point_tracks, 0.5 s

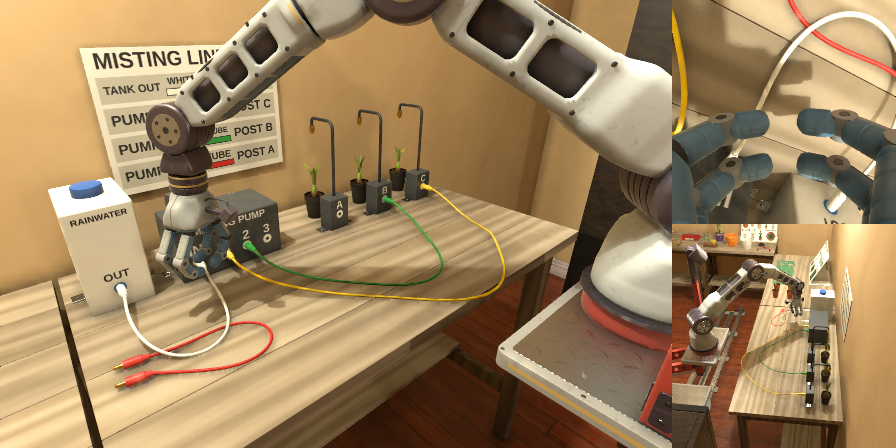R -243 81 702, -3 92 40, -42 35 -84, 18, tips 18 -17 131, 18 17 130, -18 17 131, -18 -17 131. Base. Camera 443, -2 -91 -42
0: (190.7, 205.5, 0.654)
1: (205.9, 263.8, 0.718)
2: (190.8, 273.4, 0.686)
3: (0.018, -0.017, 0.131)
4: (0.018, 0.017, 0.130)
5: (-0.018, 0.017, 0.131)
6: (-0.018, -0.017, 0.131)
base: (0.000, 0.000, 0.000)

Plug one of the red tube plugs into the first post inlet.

0: (119.1, 235.6, 0.562)
1: (136.3, 304.0, 0.616)
2: (131.1, 316.4, 0.581)
5: (-0.018, 0.017, 0.130)
